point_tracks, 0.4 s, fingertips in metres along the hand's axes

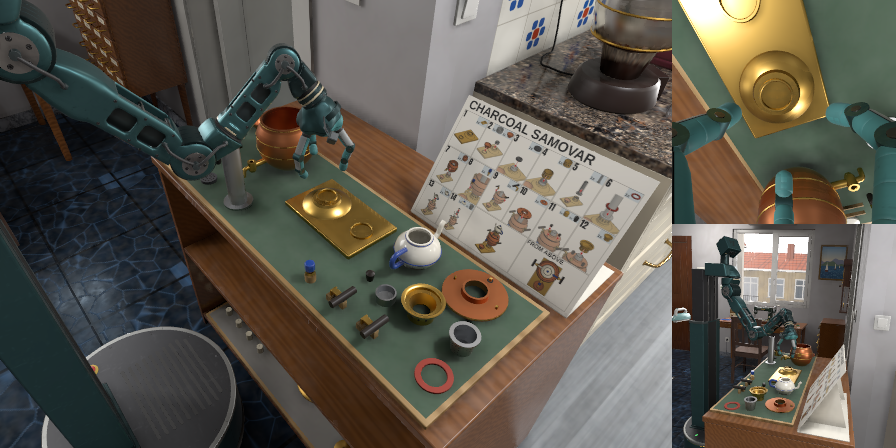R -36 -142 1107, -1 73 68, -98 -14 14, 87, tips 0 -52 153, 45 26 153, -45 26 153. Base. Camera 778, 0 -74 -67
0: (318.4, 114.5, 1.025)
1: (342.3, 163.9, 1.100)
2: (296.5, 158.0, 1.115)
3 thumb: (0.000, -0.052, 0.153)
4 index: (0.045, 0.026, 0.153)
5 middle: (-0.045, 0.026, 0.153)
base: (0.000, 0.000, 0.000)

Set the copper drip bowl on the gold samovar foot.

0: (288.3, 83.3, 1.067)
1: (314.9, 129.7, 1.150)
2: (269.4, 129.6, 1.152)
5 middle: (-0.045, 0.027, 0.153)
